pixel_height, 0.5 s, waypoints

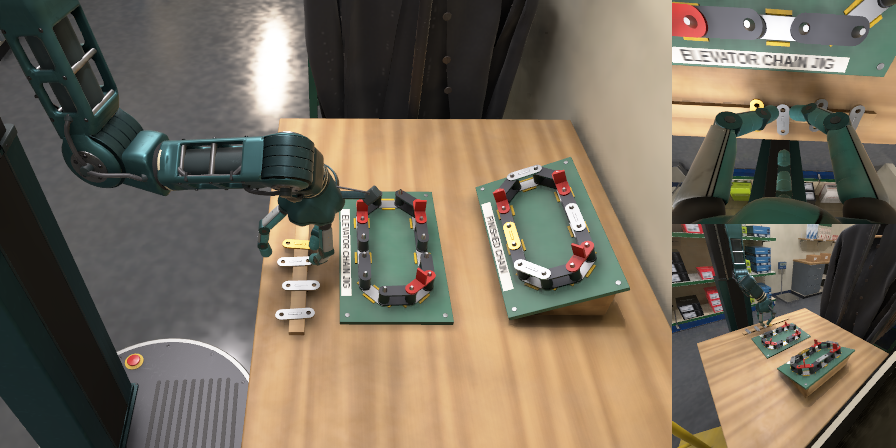R -40 710 656, -5 100 0, -45 -2 -89, 50, tips 0 -16 152, 14 8 153, -59 34 152. Base. Camera 752, 0 70 71, 100 -1 0

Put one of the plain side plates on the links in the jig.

R309257017500501494501i500500500m500500500 B500500500
